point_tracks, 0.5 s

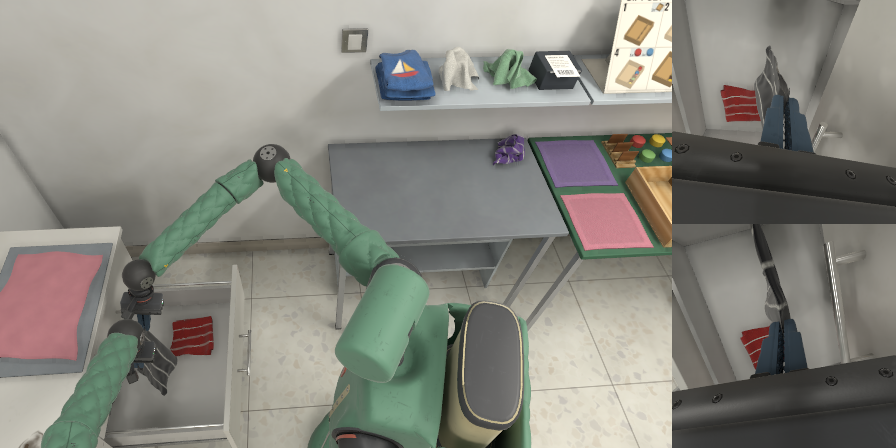R -581 310 1504, -14 80 58, -99 -6 -16, 4. L -571 404 1432, -16 56 81, -99 -6 -16, 4. Base. Camera 2120, 3 -61 -79
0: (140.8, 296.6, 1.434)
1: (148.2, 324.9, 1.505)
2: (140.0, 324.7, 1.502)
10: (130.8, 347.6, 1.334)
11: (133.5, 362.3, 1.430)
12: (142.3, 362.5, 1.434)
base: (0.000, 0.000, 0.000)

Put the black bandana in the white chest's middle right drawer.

0: (141.8, 299.6, 1.456)
1: (149.3, 327.7, 1.526)
2: (140.8, 327.7, 1.522)
10: (133.3, 350.3, 1.355)
11: (135.8, 365.2, 1.450)
12: (143.4, 365.1, 1.454)
